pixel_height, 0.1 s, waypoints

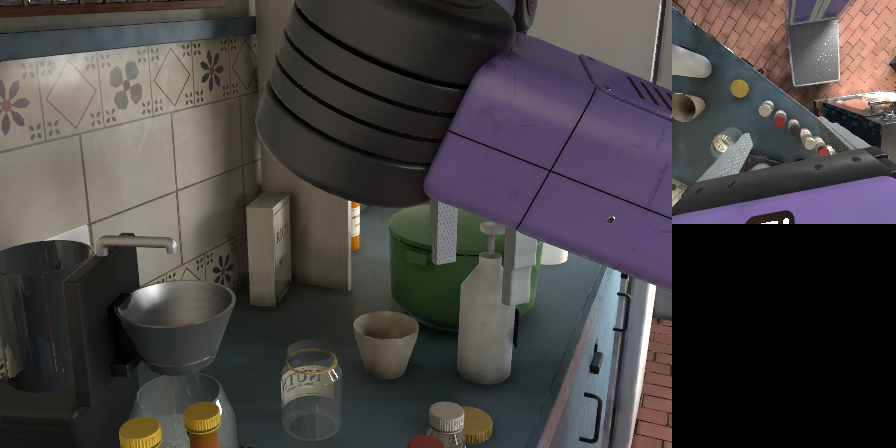R 137 265 681, 1 100 -1, 41 -1 -91, 110. Camera 561, 0 30 95, 100 1 0

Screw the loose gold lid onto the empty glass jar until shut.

R476280264501500500500
